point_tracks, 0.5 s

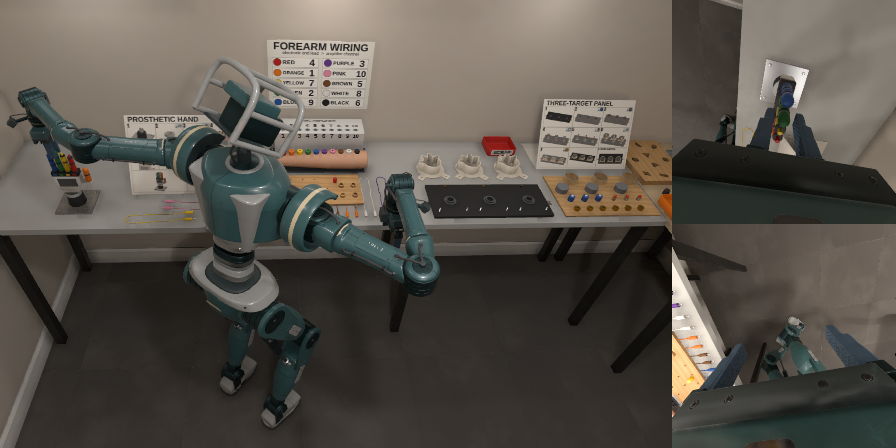R 169 37 1535, -6 71 70, 15 70 -69, 110. L -968 -247 1698, -6 71 70, -8 -71 70, 27. Base. Camera 2120, 6 -71 -71
0: (395.1, 206.6, 1.450)
1: (384.8, 220.2, 1.580)
2: (394.2, 250.4, 1.490)
10: (41.0, 121.7, 1.614)
11: (55.7, 147.3, 1.715)
12: (51.4, 155.5, 1.682)
base: (0.000, 0.000, 0.000)

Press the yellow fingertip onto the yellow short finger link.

0: (395.1, 206.6, 1.450)
1: (384.9, 220.2, 1.580)
2: (394.3, 250.3, 1.490)
10: (38.9, 116.5, 1.599)
11: (53.8, 142.6, 1.700)
12: (49.5, 150.9, 1.667)
